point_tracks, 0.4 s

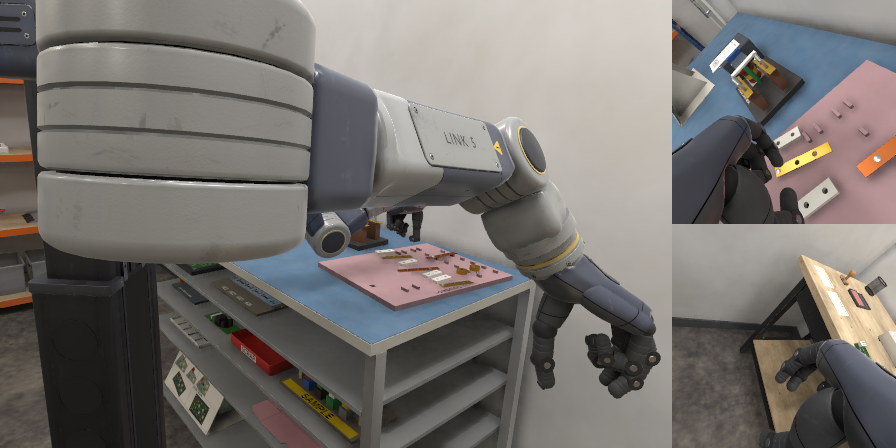R 244 152 464, -3 97 25, 100 4 -2, 49, tips 15 14 125, 24 79 126, 6 78 125, -10 40 66, -21 40 60. L 191 45 1261, -3 96 26, 45 25 -86, 12, tips 17 -27 107, 17 -66 107, 7 -43 74, -10 -41 66, -22 -40 59. Base. Camera 428, 4 -97 -25
0: (600.5, 261.5, 0.434)
1: (544.7, 374.2, 0.464)
2: (614.7, 377.3, 0.463)
3: (0.015, 0.014, 0.125)
4: (0.024, 0.079, 0.126)
5: (0.006, 0.078, 0.125)
6: (-0.010, 0.040, 0.066)
7: (-0.021, 0.040, 0.060)
10: (408.8, 196.2, 1.230)
11: (408.9, 241.3, 1.247)
12: (402.0, 238.0, 1.275)
13: (0.017, -0.027, 0.107)
14: (0.017, -0.066, 0.107)
15: (0.007, -0.043, 0.074)
16: (-0.010, -0.041, 0.066)
17: (-0.022, -0.040, 0.059)
base: (0.000, 0.000, 0.000)

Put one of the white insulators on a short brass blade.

0: (600.1, 261.1, 0.434)
1: (544.4, 373.8, 0.464)
2: (614.4, 376.9, 0.463)
3: (0.015, 0.014, 0.124)
7: (-0.022, 0.040, 0.059)
10: (412.6, 205.6, 1.222)
11: (413.0, 250.8, 1.240)
12: (404.8, 247.4, 1.266)
